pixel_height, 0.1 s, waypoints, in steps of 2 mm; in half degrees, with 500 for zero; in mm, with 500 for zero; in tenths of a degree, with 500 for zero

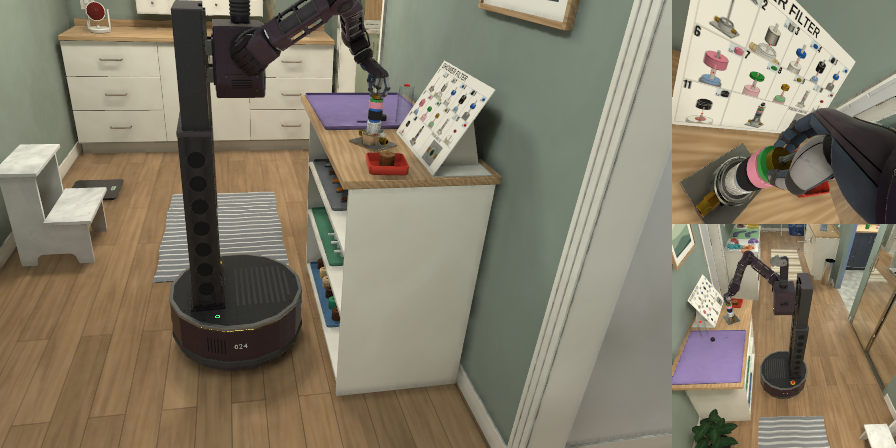R 157 430 1764, 0 100 0, 87 0 -49, 22, tips 11 22 104, 20 56 105, 5 59 105, -9 36 47, -18 35 43. Base. Camera 1463, 2 46 89, 100 -5 0

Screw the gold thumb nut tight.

R377093517500544500486t500501500i500500499m500499500r500500499l501499500 B500500500
